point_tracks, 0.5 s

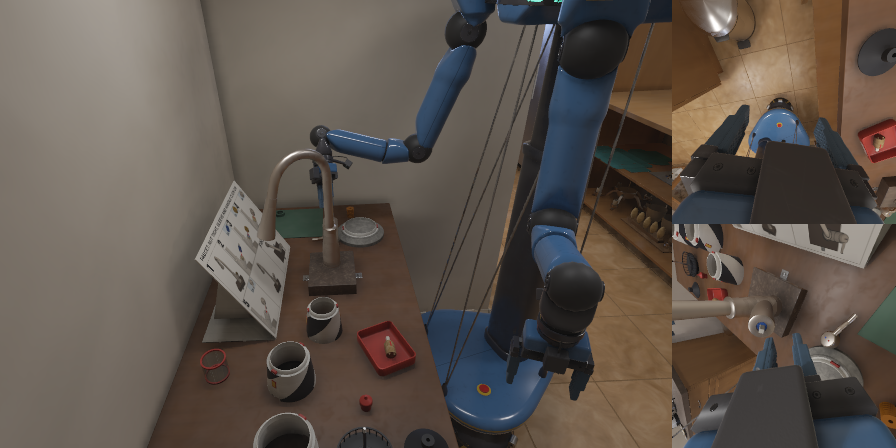R -31 -67 1292, 8 99 -11, -49 14 86, 26. L 373 286 724, 5 86 52, -93 -15 33, 94. Base. Camera 780, -4 -86 -51
0: (322.5, 166.3, 1.305)
1: (328.7, 201.2, 1.273)
2: (322.1, 203.7, 1.312)
10: (556.3, 333.5, 0.662)
11: (506.8, 372.1, 0.743)
12: (576.0, 389.5, 0.706)
base: (0.000, 0.000, 0.000)

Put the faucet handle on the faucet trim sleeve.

0: (321.8, 163.5, 1.317)
1: (329.4, 199.1, 1.302)
2: (318.8, 200.3, 1.331)
10: (556.4, 333.5, 0.662)
11: (506.8, 372.1, 0.743)
12: (576.1, 389.5, 0.706)
